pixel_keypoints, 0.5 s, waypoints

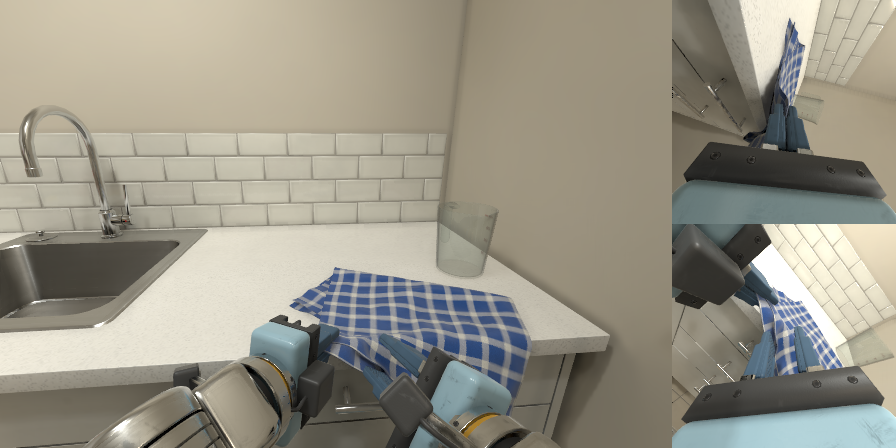R 57 156 328, -36 -7 93, 48 -87 12, 30. L -14 146 367, 39 1 92, 11 -99 -4, 6. Camera 1201, 0 -96 -29

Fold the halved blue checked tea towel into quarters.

R619811561535727541554669540 L432742500489658500487682500
